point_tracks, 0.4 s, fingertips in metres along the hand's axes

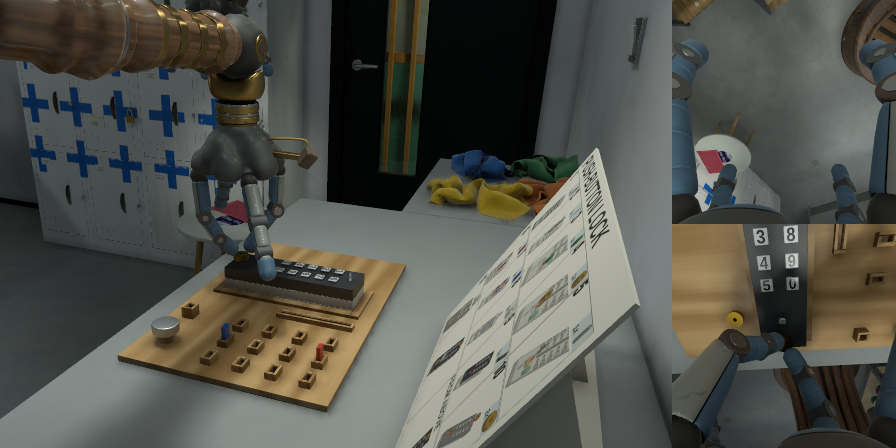R -143 28 855, -3 94 34, -92 10 -37, 7, tips 0 -13 179, 146 0 158, 0 13 179, -146 0 157. L -264 -355 1288, -3 94 34, -7 34 -94, 195, tips 0 110 179, 110 0 179, 0 -110 179, -110 0 179. Camera 402, 3 -94 -34
0: (238.0, 163.8, 0.813)
1: (248.6, 240.5, 0.860)
2: (231.1, 242.5, 0.850)
3 thumb: (0.000, -0.013, 0.179)
4 index: (0.146, 0.000, 0.158)
5 middle: (0.000, 0.013, 0.179)
6 ring: (-0.146, 0.000, 0.157)
10: (216.3, 9.7, 1.246)
11: (205.0, 70.6, 1.187)
12: (229.9, 62.6, 1.388)
13 thumb: (0.000, 0.110, 0.179)
14 index: (0.110, 0.000, 0.179)
15 middle: (0.000, -0.110, 0.179)
16 ring: (-0.110, 0.000, 0.179)

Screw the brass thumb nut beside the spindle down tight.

0: (238.0, 163.6, 0.813)
1: (248.4, 240.1, 0.860)
2: (231.7, 242.6, 0.849)
5 middle: (-0.001, 0.013, 0.179)
6 ring: (-0.146, 0.000, 0.158)
